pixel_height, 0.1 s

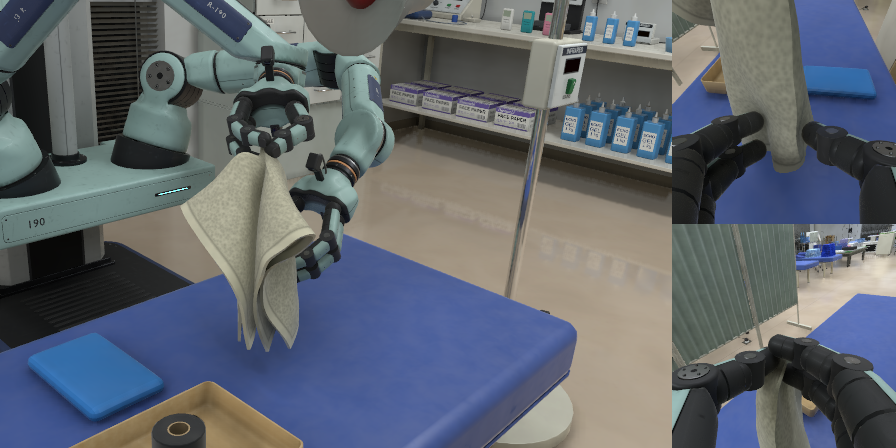R -83 245 902, -1 25 -97, -99 16 5, 0, tips 0 -15 175, 15 -5 173, -15 7 176. L -54 433 959, -44 52 -73, -86 -2 51, 35, tips 0 29 176, 15 -28 178, -15 -29 178. Camera 569, 2 36 93, 100 -7 0

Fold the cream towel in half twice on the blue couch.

R261147324500500500500t500522489i500491495m500482492 L280258136500500500492t500493498i500504499m500504499
